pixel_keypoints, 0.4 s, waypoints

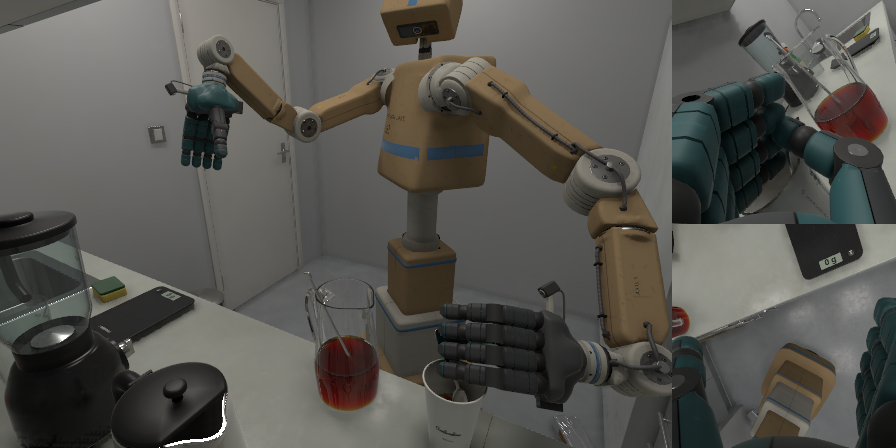R -324 -180 946, -4 100 -2, -55 0 83, 156, tips 0 -96 181, 43 93 184, 14 93 184, -14 93 184, -43 93 184. L 181 181 563, -99 -12 11, 6 35 94, 0, tips 0 1 173, 43 -10 182, 14 -10 182, -14 -10 182, -43 -9 182. Camera 527, -4 -94 -33

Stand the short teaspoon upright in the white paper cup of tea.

R377327500 L698692501615675501618674501t500481487i500513494m500513494r500513494l500513494
